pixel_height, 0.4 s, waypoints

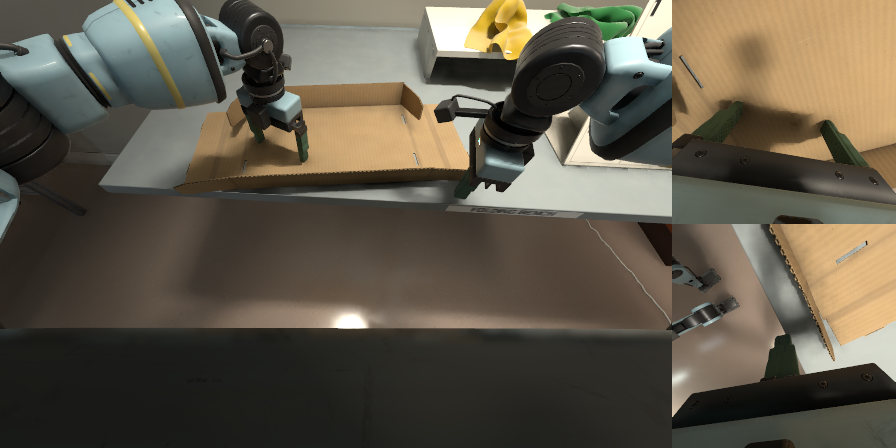R 229 344 265, 0 100 0, 26 0 96, 0. L -122 372 412, 0 100 1, 87 0 -50, 110. Base. Head 0 60. Camera 387, 0 87 50, 100 0 0

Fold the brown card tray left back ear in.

R459195027500500500501 L280148007499501500501 B501500500
